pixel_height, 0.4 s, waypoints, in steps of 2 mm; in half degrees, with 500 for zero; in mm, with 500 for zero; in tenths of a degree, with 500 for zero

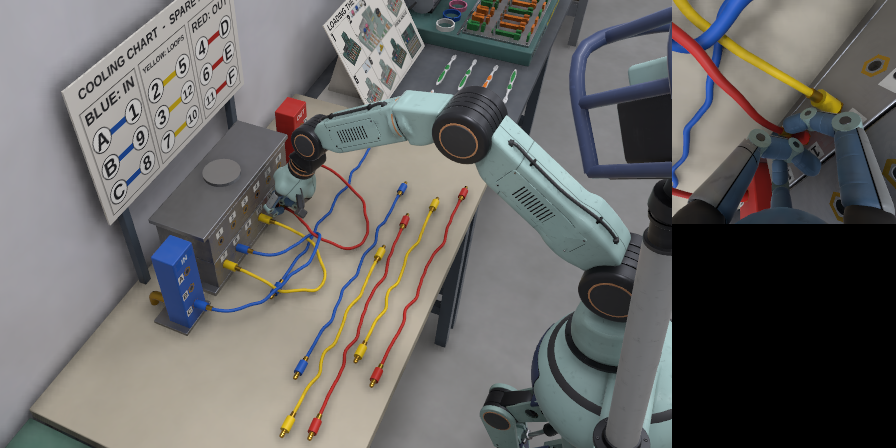R -133 1108 1109, -33 94 12, -88 -35 32, 17, tips 0 28 100, 10 2 130, -11 0 131. Base. Camera 2014, -1 72 69, 100 1 0

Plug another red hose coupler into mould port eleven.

R281209453500500500530t500500501i517513512m483515513 B500500500
